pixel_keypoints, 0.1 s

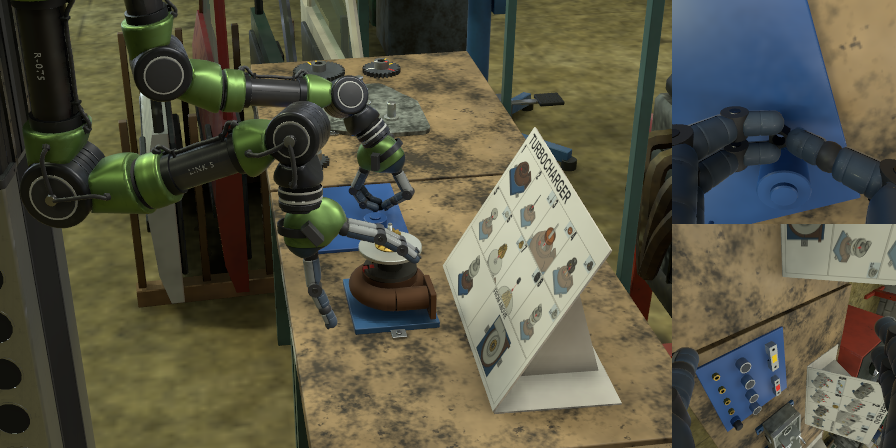R 45 84 1535, 66 71 26, 75 -63 -19, 126, tips 0 -75 146, 12 74 147, -12 74 147. L 87 -28 2152, 2 88 48, 94 14 -30, 2, tips 0 10 128, 12 -9 131, -12 -9 131. Base. Camera 1028, -2 -88 -48

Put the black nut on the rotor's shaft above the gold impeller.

R474497500i500500500m500500500 L545383485548470486539468485t500496498i500503498m500503499 B500500500
